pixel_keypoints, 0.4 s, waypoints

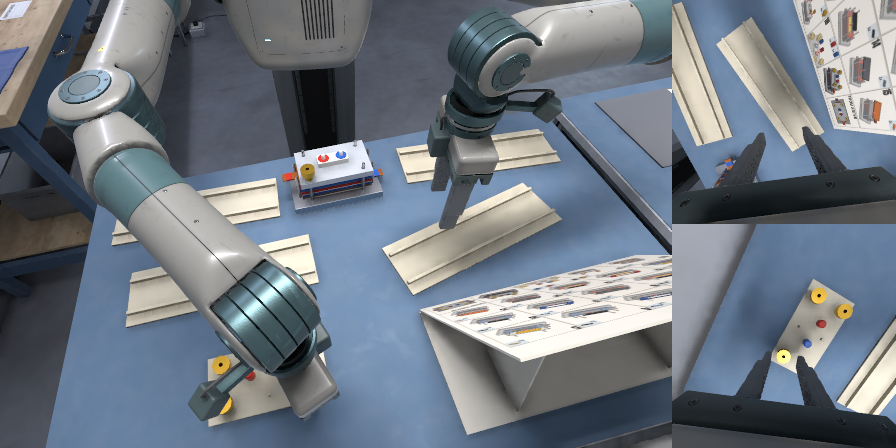R -43 222 511, 5 56 82, -55 -67 50, 46. L 179 -35 590, 5 57 82, 1 82 -57, 68. Base. Camera 603, -5 -57 -82

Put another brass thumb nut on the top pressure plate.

R460705547483764539460705536 L622388500 B500500500
